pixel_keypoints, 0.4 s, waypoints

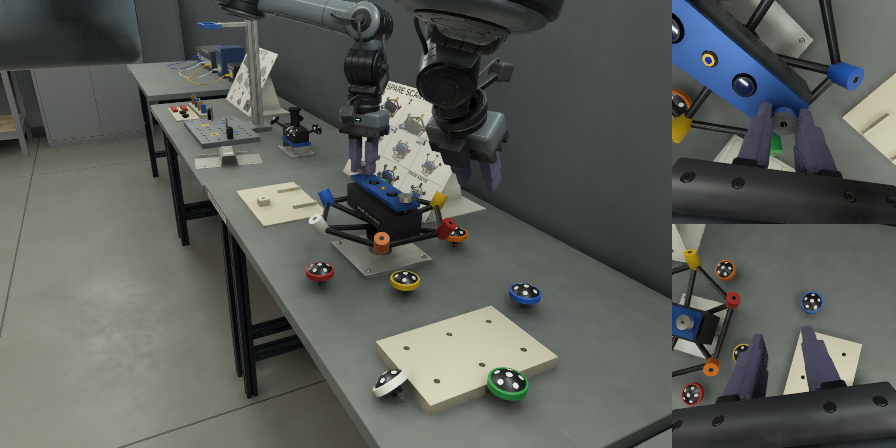R 213 -70 766, 38 55 74, 76 27 -59, 36. L 58 -122 1098, 0 91 43, -82 -24 51, 25. Base. Camera 531, 0 -90 -43

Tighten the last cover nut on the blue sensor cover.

R625345500 L527330500522412495530416505
